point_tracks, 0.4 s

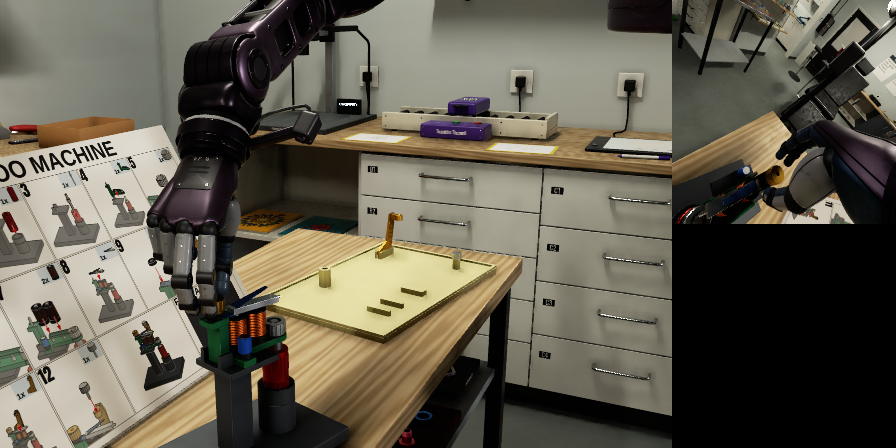R -106 59 641, 1 96 28, -21 28 -94, 33, tips 12 16 105, 20 62 106, 5 62 105, -8 34 52, -18 33 47. Base. Camera 402, 0 -96 -27
0: (203.4, 153.5, 0.607)
1: (222.1, 280.9, 0.666)
2: (199.4, 303.5, 0.616)
3: (0.012, 0.016, 0.105)
4: (0.020, 0.062, 0.106)
5: (0.005, 0.062, 0.105)
6: (-0.008, 0.034, 0.052)
7: (-0.018, 0.033, 0.047)
base: (0.000, 0.000, 0.000)

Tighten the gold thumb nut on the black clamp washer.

0: (204.4, 160.0, 0.609)
1: (205.0, 290.0, 0.660)
2: (218.1, 306.4, 0.623)
3: (0.012, 0.022, 0.105)
4: (0.020, 0.057, 0.106)
5: (0.005, 0.058, 0.105)
6: (-0.008, 0.034, 0.055)
7: (-0.017, 0.032, 0.049)
